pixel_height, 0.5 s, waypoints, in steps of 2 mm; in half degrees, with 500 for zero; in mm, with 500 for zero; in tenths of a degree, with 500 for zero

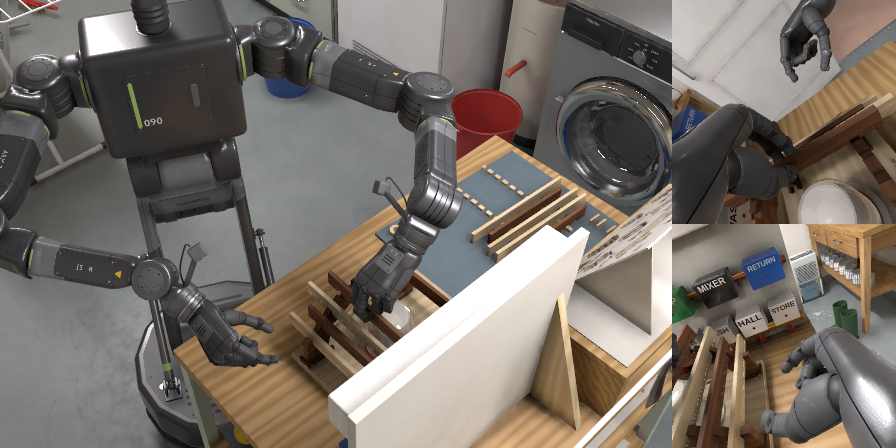R -140 1098 765, 80 57 18, 22 0 -98, 30, tips 15 16 124, 15 78 126, 7 44 74, -10 40 66, -21 39 60. L 37 1067 815, -7 100 -6, 74 10 66, 3, tips 15 -41 124, 24 -58 125, 6 -59 125, -10 -42 56, -22 -42 51. Base. Camera 2107, -2 72 69, 100 2 0

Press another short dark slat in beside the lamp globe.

R268342504500500500501t500500500i500501500m500500499r500500500l500500500 L371309516500499499497t501483493i498510496m500507496r500500500l500500500
